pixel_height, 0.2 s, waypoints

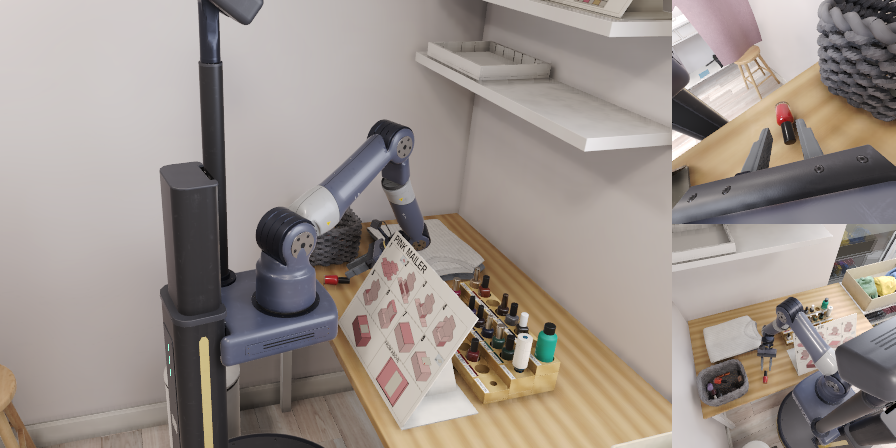R 87 979 1713, -80 59 9, 11 0 99, 36. Base. Camera 1034, 2 44 90, 100 -4 0

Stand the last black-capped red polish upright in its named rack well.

R351270053501500507500 B500500500
